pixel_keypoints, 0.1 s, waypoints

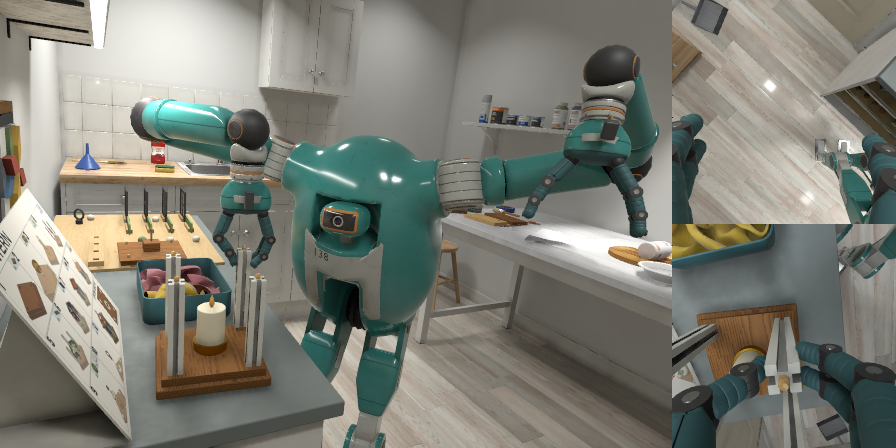R -171 63 844, -8 97 23, 95 0 32, 18, tips 0 -18 145, 12 17 146, -12 18 146. L 374 -9 688, -21 98 -5, -92 -18 36, 126, tips 0 75 145, 12 -74 147, -12 -74 147. Base. Camera 451, 10 -97 -23

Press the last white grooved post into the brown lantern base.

R410457501401551504414552498t500516493i500488495m500485495 L758375499 B500500500
